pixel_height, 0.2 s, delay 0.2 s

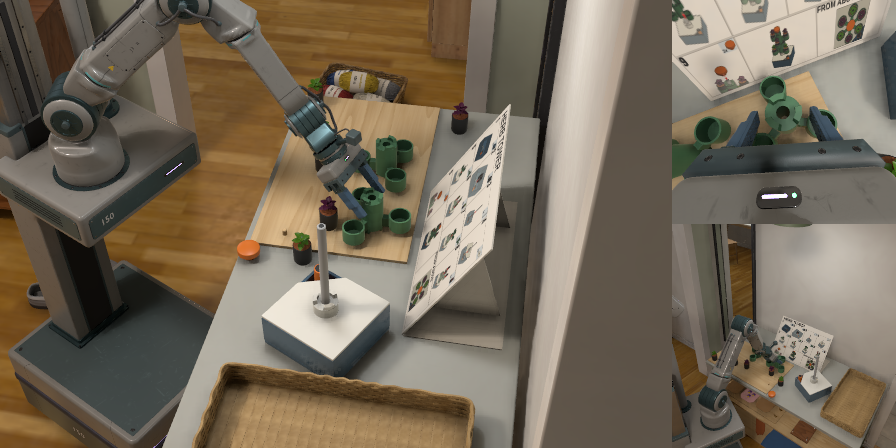R 30 1316 1449, 57 76 -31, -49 1 -87, 72. Camera 1399, -2 69 72, 100 3 0

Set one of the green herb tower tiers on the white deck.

R371203076500500500466
